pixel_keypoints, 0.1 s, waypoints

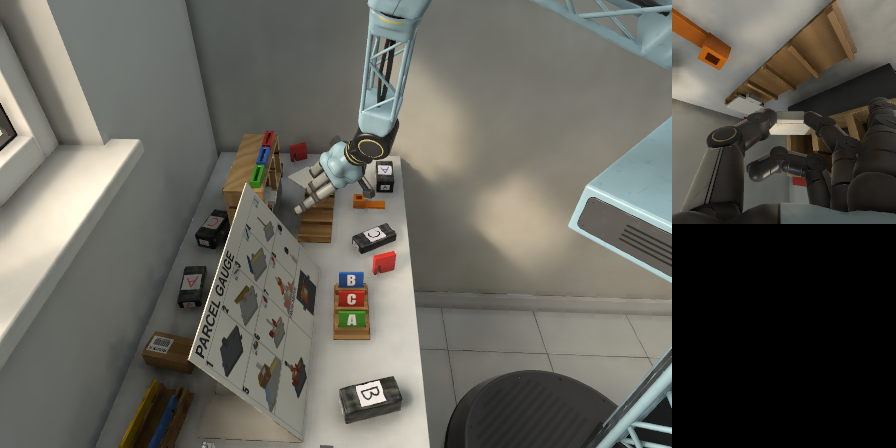R -28 -105 1193, -41 30 86, -75 42 -50, 35, tips 0 -21 179, 30 113 166, 0 37 182, -30 -25 119. Base. Camera 840, 0 -74 -67

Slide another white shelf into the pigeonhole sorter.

R510406502493432496482442500t500506498i500500500m500487498r500500500
